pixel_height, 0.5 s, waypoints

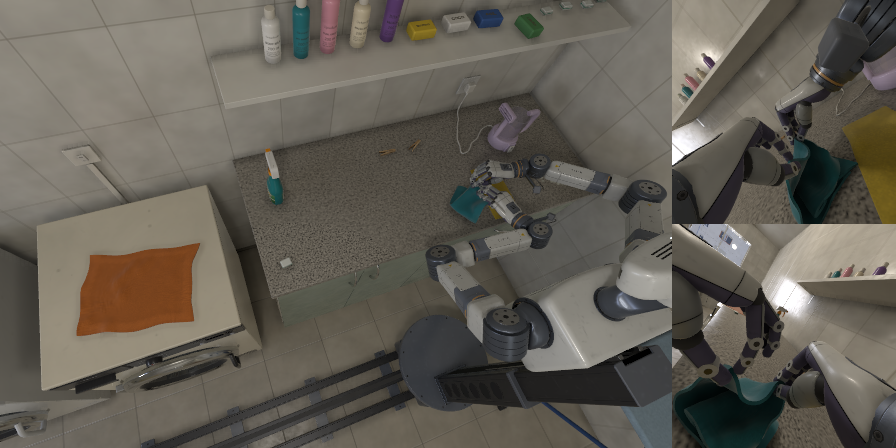R 639 1100 707, -56 82 -10, -83 -56 6, 0, tips 15 39 125, 22 52 126, 4 52 126, -12 47 122, -28 49 109. L 668 1086 629, -28 83 49, 42 56 -72, 22, tips 25 -35 126, 21 -51 123, 4 -93 126, -12 -94 122, -28 -95 107. Base. Camera 1196, 9 90 42, 100 -10 0

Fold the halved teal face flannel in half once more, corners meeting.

R466180064500500500500t504536482i498479491m501490495r500500500l500500500 L480194107500500500485t500497499i500504499m500500500r500500500l500500500
